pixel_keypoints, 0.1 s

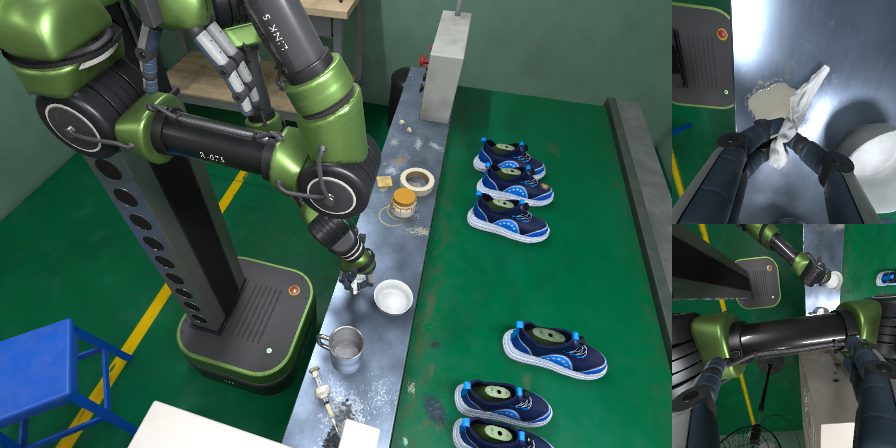R -182 -175 517, 1 64 77, 96 21 -19, 126, tips 0 -75 146, 12 74 147, -12 74 147. L 55 166 1052, 1 64 76, 96 21 -19, 0, tips 0 5 146, 12 -5 147, -12 -5 147. Camera 1680, -1 -64 -77

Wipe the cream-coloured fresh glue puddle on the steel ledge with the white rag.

R332154501315289500413314500 L519543516522583514515580514t500475485i500520489m500520489
